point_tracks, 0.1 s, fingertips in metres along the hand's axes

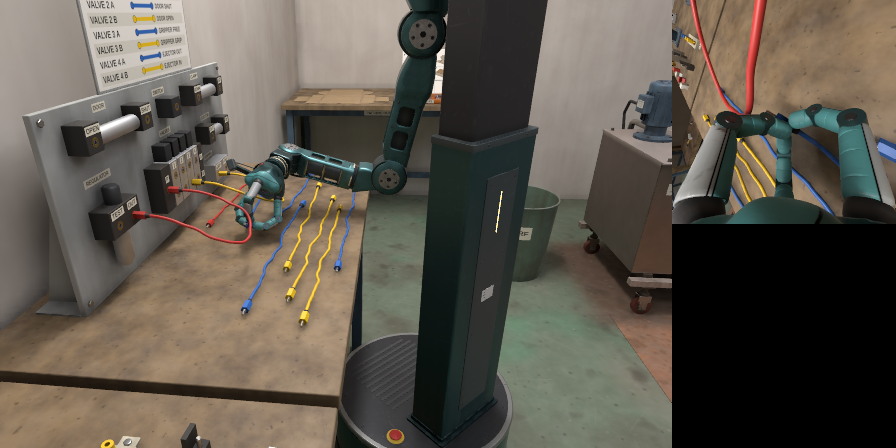R -202 4 1062, -31 88 -36, 10 41 91, 4, tips 0 0 129, 13 8 138, -14 8 138. Base. Camera 1290, -2 -91 -42
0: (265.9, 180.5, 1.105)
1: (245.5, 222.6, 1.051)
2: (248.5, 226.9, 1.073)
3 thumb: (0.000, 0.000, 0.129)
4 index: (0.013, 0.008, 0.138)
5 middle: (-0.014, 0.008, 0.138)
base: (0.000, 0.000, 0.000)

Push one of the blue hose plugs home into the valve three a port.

0: (259.1, 182.1, 1.103)
1: (245.4, 227.5, 1.054)
2: (248.0, 230.4, 1.073)
3 thumb: (0.000, -0.001, 0.132)
4 index: (0.002, 0.001, 0.129)
5 middle: (-0.003, 0.001, 0.129)
